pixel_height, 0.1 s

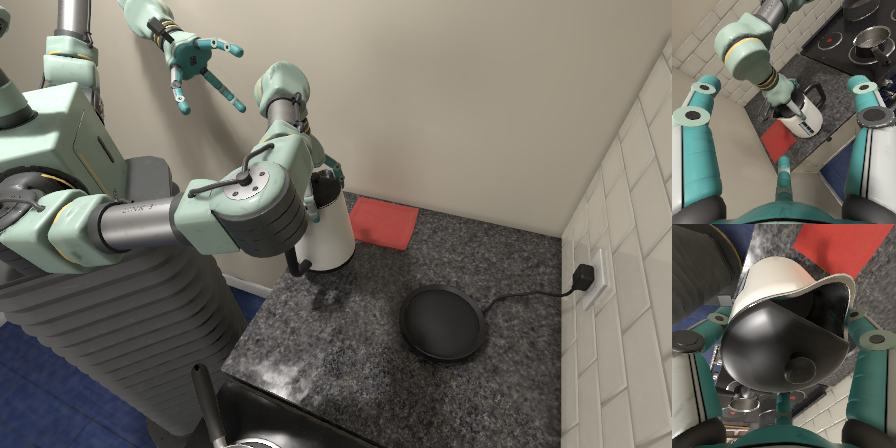R -88 494 576, 11 99 -5, 90 -12 -43, 114, tips 0 -67 147, 58 33 147, -53 30 147. L -249 283 673, 66 42 -63, -71 4 -71, 142, tips 0 82 147, 71 -41 147, -71 -41 147. Camera 727, -6 71 71, 100 8 0

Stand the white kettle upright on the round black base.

R312195239500500500485t500541496i452472491m546471487 L220089444500500500500
